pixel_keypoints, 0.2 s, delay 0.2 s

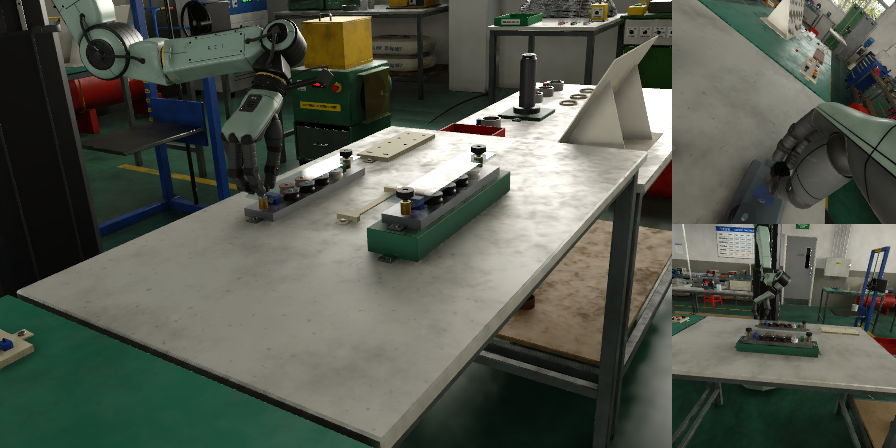R -134 -74 1212, 7 93 36, -58 34 -74, 19, tips 19 36 149, 31 72 149, 9 74 149, -13 51 68. Base. Camera 435, -6 -93 -37

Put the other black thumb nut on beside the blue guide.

R417341500430436495420441506t502513497i499497499m499493497r500499500 B500500500
